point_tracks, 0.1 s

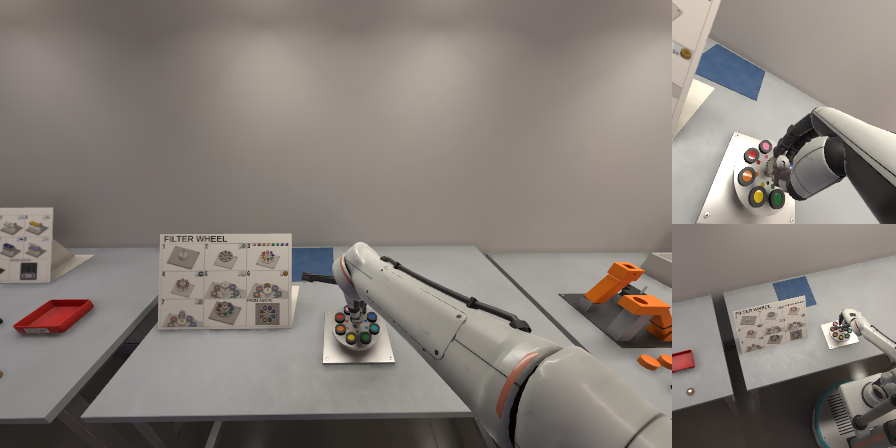R 61 250 643, 0 89 46, 28 -44 85, 17, tips 21 47 176, 34 85 177, 8 86 177, -15 61 79, -32 60 72. Base. Camera 629, 0 -88 -47
0: (358.4, 277.8, 0.587)
1: (354.9, 315.3, 0.627)
2: (357.5, 305.2, 0.659)
3: (0.021, 0.047, 0.176)
4: (0.034, 0.085, 0.177)
5: (0.008, 0.086, 0.177)
6: (-0.015, 0.061, 0.079)
7: (-0.032, 0.060, 0.072)
base: (0.000, 0.000, 0.000)

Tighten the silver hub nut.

0: (358.5, 277.6, 0.587)
1: (355.7, 312.9, 0.634)
2: (357.6, 306.9, 0.652)
3: (0.027, 0.078, 0.165)
4: (0.031, 0.071, 0.172)
5: (0.008, 0.071, 0.170)
6: (-0.015, 0.062, 0.079)
7: (-0.031, 0.060, 0.072)
